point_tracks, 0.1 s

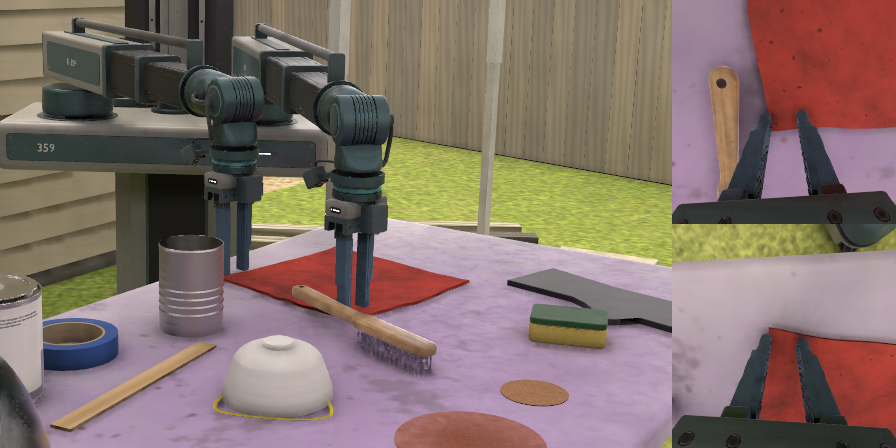R -149 58 1621, -3 97 24, 66 -16 74, 27. L 22 100 1471, -3 97 24, 66 -16 74, 27. Camera 465, 3 -97 -23
0: (233.1, 181.7, 1.593)
1: (220.6, 266.0, 1.604)
2: (243.9, 260.0, 1.638)
10: (355.3, 210.2, 1.443)
11: (363.5, 295.5, 1.488)
12: (340.3, 302.9, 1.454)

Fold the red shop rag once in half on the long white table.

0: (232.6, 184.3, 1.594)
1: (220.0, 268.5, 1.605)
2: (243.3, 262.5, 1.639)
10: (355.7, 213.6, 1.443)
11: (363.9, 298.8, 1.489)
12: (340.7, 306.2, 1.454)
